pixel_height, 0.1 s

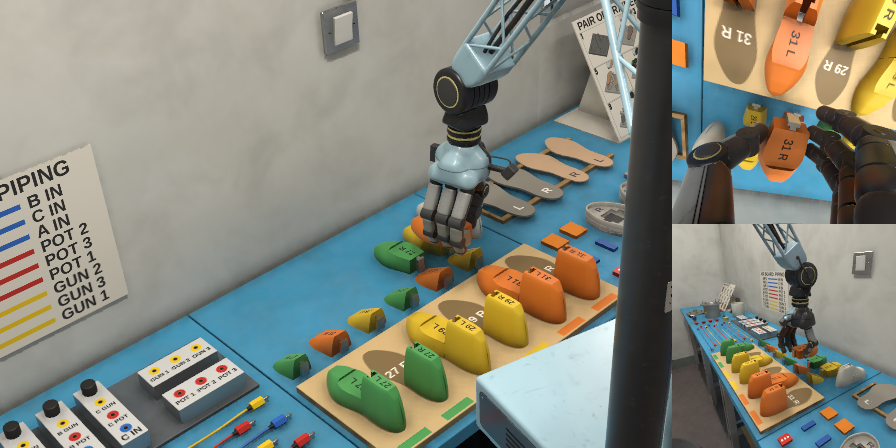R 146 944 1478, -5 100 -2, -60 -5 -80, 50, tips 0 -32 176, 30 50 178, 0 41 180, -30 41 180. Camera 1067, -5 53 85, 100 9 0

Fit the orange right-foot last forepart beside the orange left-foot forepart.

R486221129500500500485t500514496i500500500m500488498r500489498
